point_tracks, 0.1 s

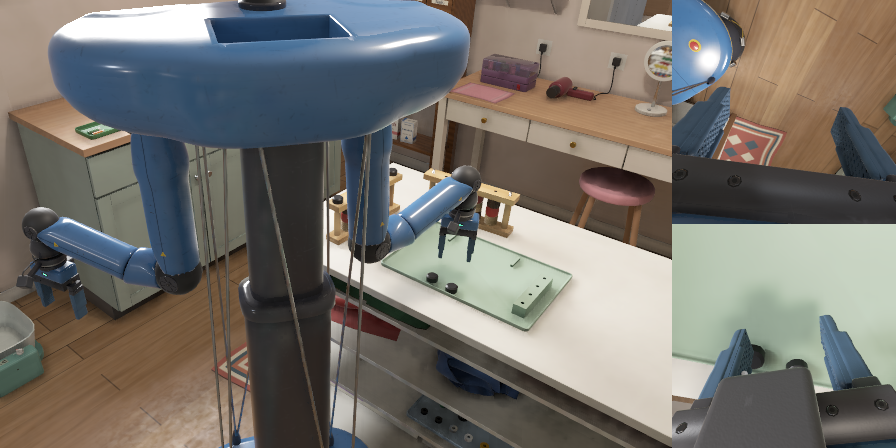R 322 81 1620, -2 85 52, 98 13 -18, 64. L -638 192 1407, -2 85 52, -90 -23 36, 94. Base. Camera 1768, 2 -85 -52
0: (459.6, 214.8, 1.558)
1: (438.2, 250.8, 1.628)
2: (469.8, 255.2, 1.613)
10: (51.3, 262.9, 1.344)
11: (45.3, 298.0, 1.427)
12: (81.4, 311.7, 1.386)
base: (0.000, 0.000, 0.000)

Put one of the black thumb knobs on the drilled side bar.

0: (459.3, 222.6, 1.538)
1: (438.1, 257.4, 1.613)
2: (469.4, 264.5, 1.588)
10: (51.2, 263.0, 1.344)
11: (45.3, 298.1, 1.427)
12: (81.3, 311.8, 1.386)
